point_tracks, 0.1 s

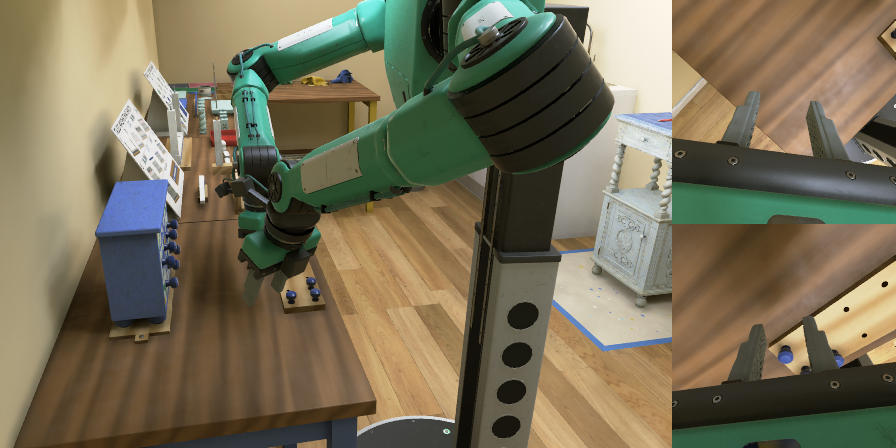R -152 80 1198, -2 93 36, 30 -34 89, 36. L -110 101 897, -32 72 62, 68 -27 68, 46. Base. Camera 625, 1 -92 -39
0: (259.5, 206.8, 1.155)
1: (255.1, 267.4, 1.173)
2: (266.4, 256.4, 1.223)
10: (284.1, 233.4, 0.823)
11: (279.4, 281.4, 0.919)
12: (246.4, 296.5, 0.875)
base: (0.000, 0.000, 0.000)

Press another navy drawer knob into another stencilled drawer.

0: (262.6, 205.3, 1.172)
1: (263.8, 266.0, 1.184)
2: (276.4, 255.8, 1.233)
10: (284.1, 233.4, 0.823)
11: (279.4, 281.5, 0.919)
12: (246.4, 296.6, 0.875)
